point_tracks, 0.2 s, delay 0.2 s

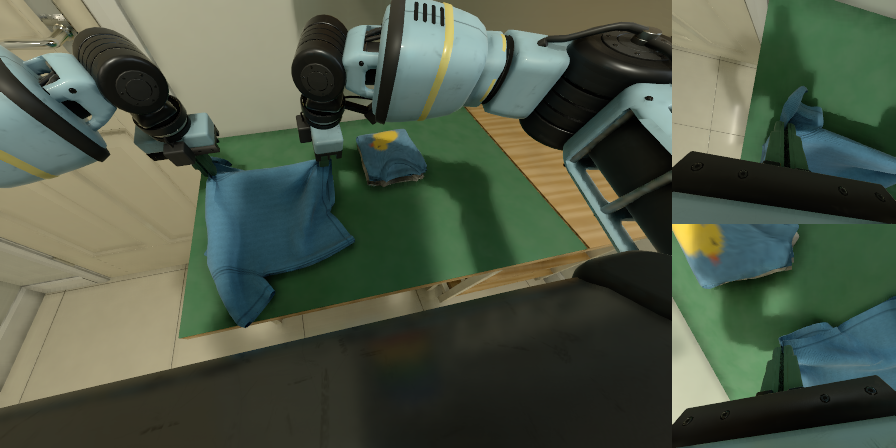R -27 -140 485, -5 33 94, 20 93 -32, 2. L -269 -115 471, -4 34 94, 98 -17 10, 3. Base. Camera 431, 0 -52 -85
0: (322.1, 114.4, 0.372)
1: (321.7, 153.9, 0.489)
2: (323.5, 162.6, 0.481)
10: (170.0, 125.9, 0.358)
11: (212.9, 167.6, 0.472)
12: (201.5, 169.2, 0.470)
base: (0.000, 0.000, 0.000)

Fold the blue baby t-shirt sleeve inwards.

0: (328.4, 112.6, 0.391)
1: (327.1, 153.2, 0.506)
2: (328.7, 160.4, 0.499)
10: (184.5, 123.1, 0.377)
11: (221.9, 165.4, 0.489)
12: (211.6, 166.8, 0.487)
